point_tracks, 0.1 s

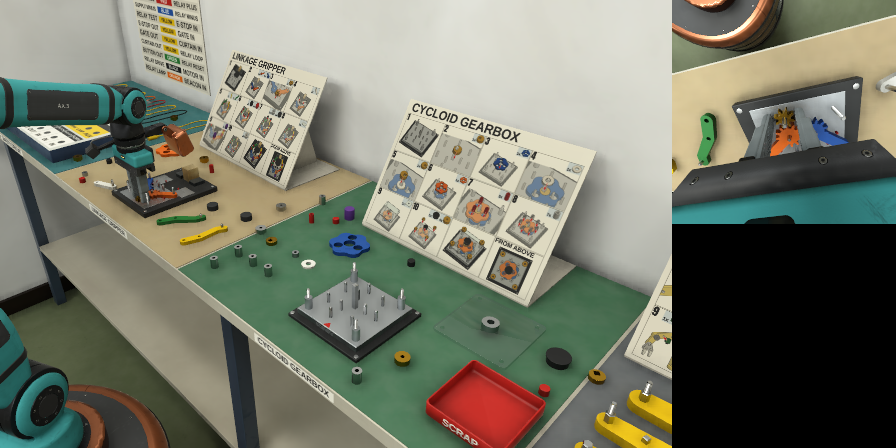R -475 -72 1363, 1 86 50, -70 -35 62, 31. Base. Camera 1498, 0 -87 -50
0: (130.4, 147.5, 1.303)
1: (144.9, 196.9, 1.347)
2: (134.7, 190.2, 1.379)
base: (0.000, 0.000, 0.000)

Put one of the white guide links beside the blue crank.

0: (128.7, 139.0, 1.292)
1: (143.5, 189.0, 1.337)
2: (133.2, 182.5, 1.368)
